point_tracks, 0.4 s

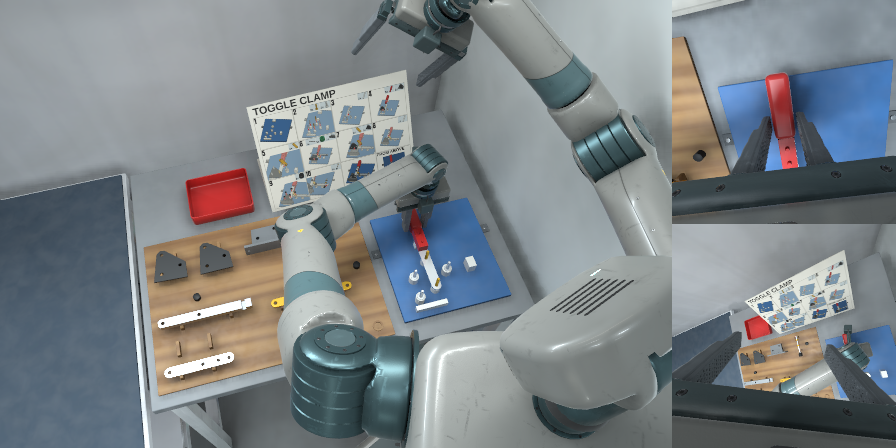R 101 -298 1027, -38 20 90, 89 34 31, 128. L 204 0 1443, 1 51 86, 97 -22 12, 38. Camera 1292, -1 -51 -86
0: (424.0, 28.5, 0.919)
1: (354.5, 44.0, 1.004)
2: (423.2, 78.5, 1.049)
10: (419.0, 197.7, 1.339)
11: (424.1, 220.4, 1.446)
12: (402.8, 225.4, 1.439)

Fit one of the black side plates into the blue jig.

0: (423.9, 28.4, 0.918)
1: (354.4, 44.0, 1.004)
2: (423.2, 78.5, 1.049)
10: (418.9, 192.6, 1.320)
11: (424.2, 216.0, 1.427)
12: (402.6, 221.1, 1.420)
